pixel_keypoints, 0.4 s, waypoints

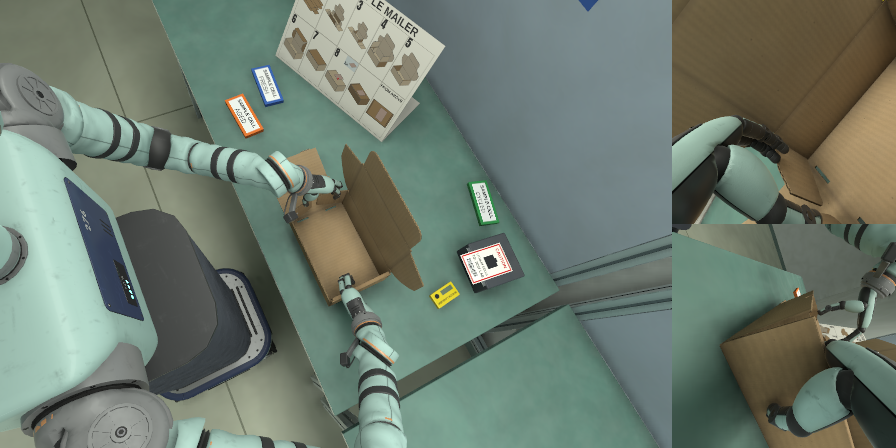R 43 168 951, 13 -7 99, -48 -87 1, 30, tips 10 32 103, 17 84 103, 2 64 100. L -37 -61 956, -9 32 94, -93 31 -19, 60, tips 13 -3 104, 18 -76 106, 3 -75 105. Base. Camera 971, 12 -33 -94

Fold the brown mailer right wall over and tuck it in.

R512624501522613501513590500t500502499i500501500m500501500 L488428498467468496500453499t500500500i500500500m500498500 B500500500
